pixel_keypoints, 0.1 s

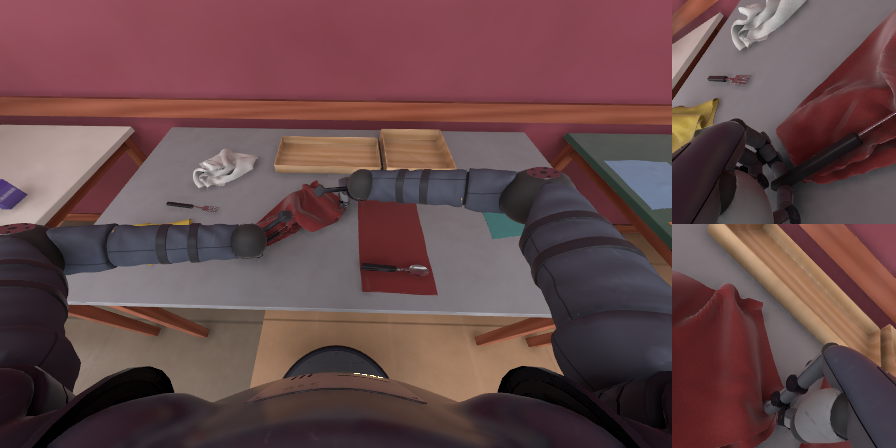R 29 -67 743, -2 56 83, -15 -82 55, 0, tips 11 46 123, 24 46 124, 6 65 124, -10 43 56, -22 42 51. L -242 79 667, 0 58 81, 70 58 -41, 0, tips 18 -35 106, 19 -55 108, 6 -44 67, -10 -41 59, -21 -40 54. Base. Head 0 54. Camera 585, 0 -58 -81

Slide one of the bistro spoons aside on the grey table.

R510427503t506507498i498497499m500499499r500500500l500500500 L401505489417544487412535493t501496498i500504498m500500497r500499498l500499498 B500500500
